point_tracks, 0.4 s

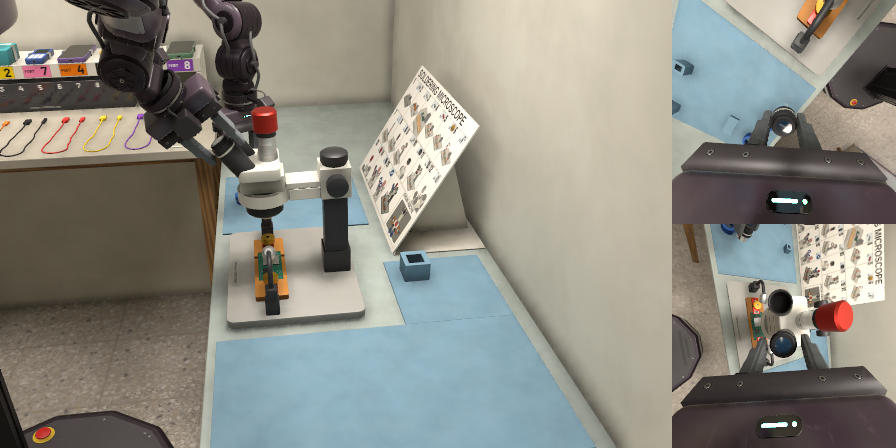R -182 -124 992, 51 48 72, 81 -54 -21, 48. L -190 -131 1288, 1 87 49, -79 30 -53, 35. Base. Camera 655, -1 -87 -49
0: (170.3, 100.4, 0.906)
1: (206.2, 158.3, 0.999)
2: (238.7, 134.3, 0.985)
10: (239.6, 105.3, 1.229)
11: (232.7, 163.9, 1.273)
12: (255.5, 157.4, 1.303)
base: (0.000, 0.000, 0.000)

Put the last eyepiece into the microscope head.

0: (167.5, 98.5, 0.902)
1: (203.0, 157.3, 0.996)
2: (237.8, 131.3, 0.980)
10: (238.1, 102.6, 1.226)
11: (235.5, 160.5, 1.274)
12: (251.3, 155.9, 1.294)
